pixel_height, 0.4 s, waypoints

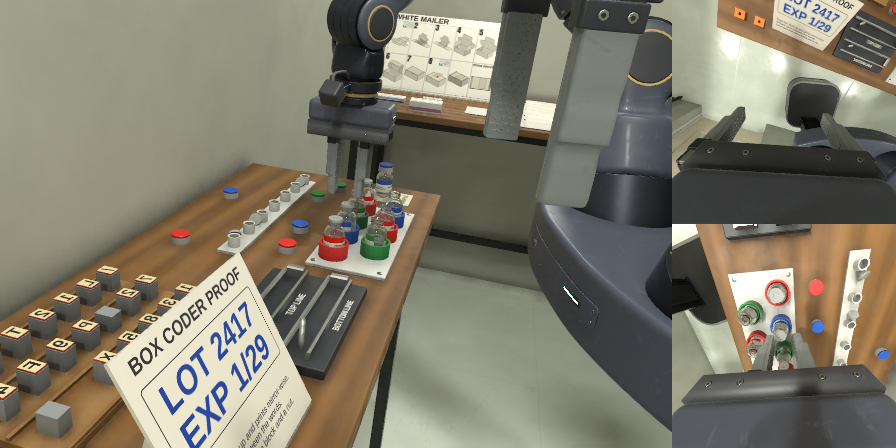R 37 265 779, 0 100 2, -96 0 27, 27. L 109 70 301, 0 100 0, 4 0 100, 110. Camera 353, 3 38 92, 100 -9 0

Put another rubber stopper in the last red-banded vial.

R260176083546502487500 L527143282
